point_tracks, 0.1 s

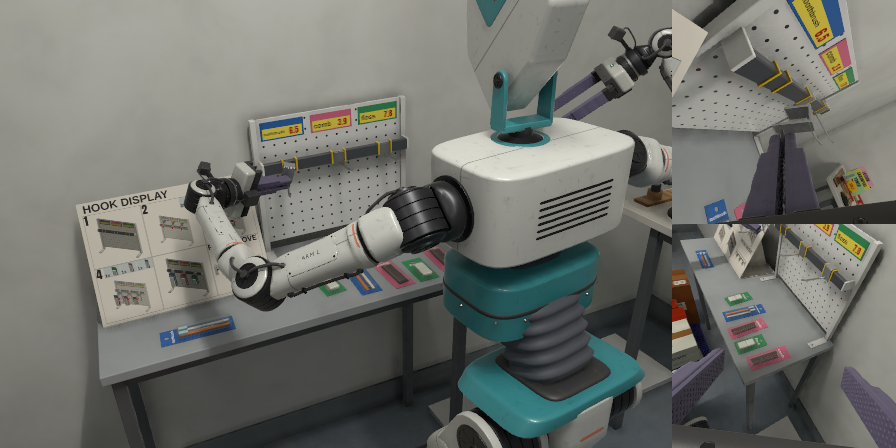R 524 -259 1359, -72 51 47, 22 -48 85, 128. L -129 -104 1440, 64 -18 74, 37 -78 -51, 4. Base. Camera 804, -6 -89 -45
0: (603.8, 81.9, 1.302)
1: (559.7, 124.1, 1.296)
2: (552.9, 104.1, 1.421)
10: (247.4, 187.9, 1.351)
11: (285.1, 177.5, 1.434)
12: (282.1, 185.2, 1.446)
base: (0.000, 0.000, 0.000)

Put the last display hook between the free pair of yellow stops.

0: (603.8, 81.9, 1.302)
1: (559.7, 124.0, 1.296)
2: (552.9, 104.1, 1.421)
10: (252.2, 180.1, 1.352)
11: (286.9, 168.6, 1.440)
12: (285.2, 175.8, 1.449)
